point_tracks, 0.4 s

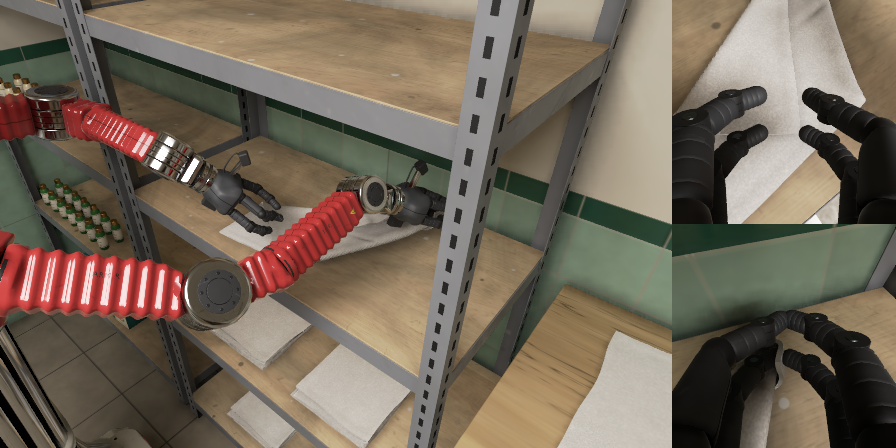R 227 -31 1022, 76 9 64, 52 49 -70, 0, tips 18 -2 147, 18 7 148, -18 4 146, -18 -9 149. L -136 -15 994, 72 45 53, 23 56 -79, 27, tips 18 22 146, 18 -22 147, -18 -22 147, -18 22 147. Camera 1580, 0 -82 -58
0: (403.2, 201.5, 0.945)
1: (437.7, 206.2, 1.029)
2: (444.0, 210.6, 1.015)
3: (0.018, -0.002, 0.147)
4: (0.018, 0.007, 0.148)
5: (-0.018, 0.004, 0.146)
6: (-0.018, -0.009, 0.149)
10: (220.8, 187.4, 0.931)
11: (270.8, 222.2, 0.976)
12: (268.2, 209.7, 1.013)
13: (0.018, 0.022, 0.146)
14: (0.018, -0.022, 0.147)
15: (-0.018, -0.022, 0.147)
16: (-0.018, 0.022, 0.147)

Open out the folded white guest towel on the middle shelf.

0: (403.1, 201.5, 0.945)
1: (437.6, 206.1, 1.029)
2: (443.9, 210.4, 1.015)
3: (0.018, 0.029, 0.124)
4: (0.018, -0.037, 0.112)
5: (-0.018, -0.036, 0.115)
6: (-0.018, 0.038, 0.112)
10: (232.6, 193.4, 0.939)
11: (281.9, 227.5, 0.983)
12: (278.7, 214.8, 1.021)
13: (0.018, 0.022, 0.147)
